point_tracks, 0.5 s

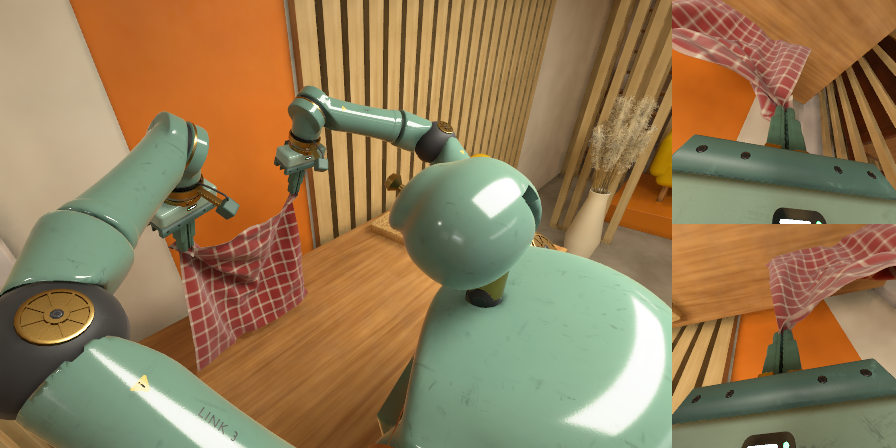R -106 -90 778, -26 68 68, -70 35 -62, 2. L -280 34 577, -26 69 67, -49 50 -71, 2. Base. Camera 1477, -6 -87 -50
0: (301.7, 146.1, 0.696)
1: (296.2, 185.8, 0.785)
2: (289.3, 188.3, 0.771)
10: (179.4, 192.6, 0.496)
11: (179.1, 244.8, 0.569)
12: (189.0, 238.3, 0.584)
base: (0.000, 0.000, 0.000)

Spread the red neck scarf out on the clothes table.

0: (302.9, 145.8, 0.696)
1: (296.8, 185.6, 0.784)
2: (290.6, 187.9, 0.772)
10: (181.2, 191.6, 0.496)
11: (180.9, 243.6, 0.569)
12: (189.8, 237.8, 0.584)
base: (-0.031, -0.107, -0.111)
